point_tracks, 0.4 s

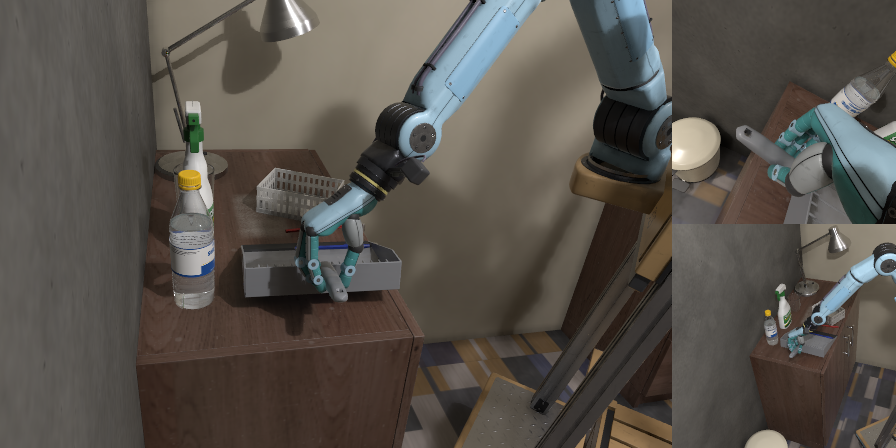R -8 80 780, -2 97 26, -97 5 -25, 16, tips 15 29 124, 21 59 126, 4 59 125, -13 59 122, -27 57 109. Camera 532, 9 -88 -47
0: (330.2, 196.7, 0.749)
1: (341.2, 278.1, 0.785)
2: (316.9, 280.0, 0.776)
3: (0.015, 0.029, 0.124)
4: (0.021, 0.059, 0.126)
5: (0.004, 0.059, 0.125)
6: (-0.013, 0.059, 0.122)
7: (-0.027, 0.057, 0.109)

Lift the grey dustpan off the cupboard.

0: (331.1, 222.4, 0.742)
1: (335.1, 299.4, 0.789)
2: (321.0, 300.7, 0.784)
3: (0.020, 0.069, 0.105)
4: (0.020, 0.035, 0.115)
5: (0.004, 0.050, 0.120)
6: (-0.012, 0.054, 0.120)
